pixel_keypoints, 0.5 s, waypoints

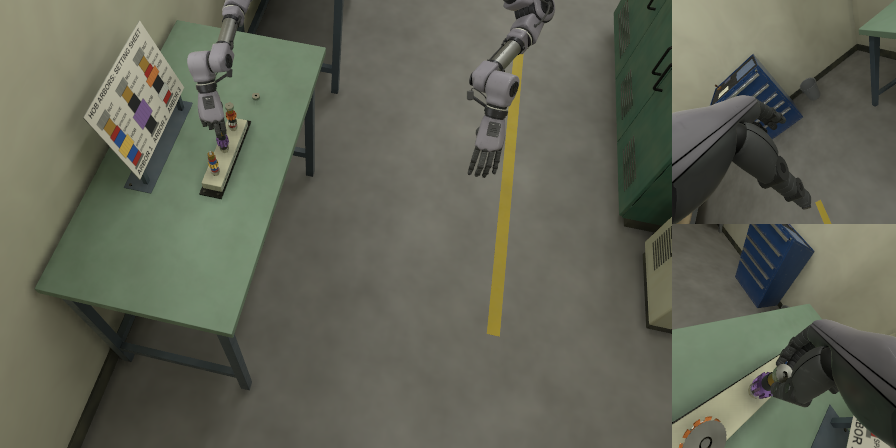R -384 -320 1914, -3 49 87, 24 85 -47, 22, tips 14 27 124, 22 64 125, 5 65 125, -12 41 58, -27 38 53. L 418 -201 1711, -3 50 87, 23 -84 49, 96, tips 15 12 123, 26 -105 124, 5 -106 125, -16 -106 122, -40 -102 103. Base. Camera 1677, 3 -50 -87

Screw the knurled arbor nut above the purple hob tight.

R379320500388352497381359502t502517495i499491497m500492497r500501498l500501499 L649360500640376500636421500 B500500500
